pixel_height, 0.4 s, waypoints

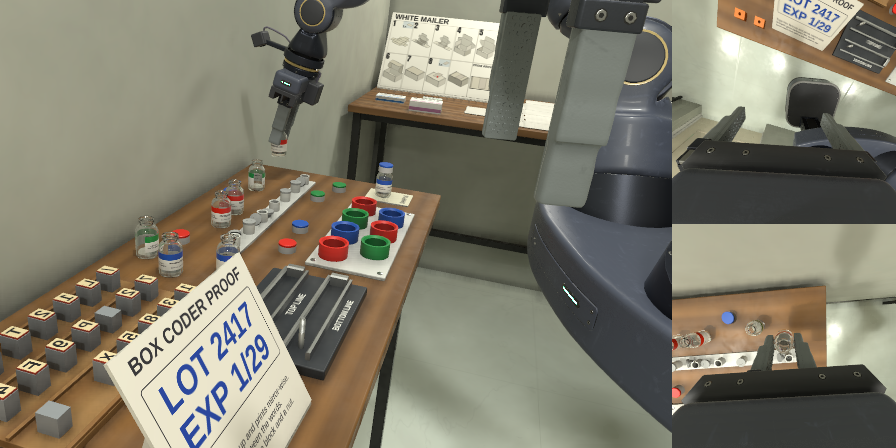R -79 263 1027, -25 97 7, 27 0 96, 28. L 108 70 302, 0 100 0, 4 0 100, 110. Camera 353, 3 38 92, 100 -9 0

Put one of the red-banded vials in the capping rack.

R349155092500500500497 L527142282500500500500
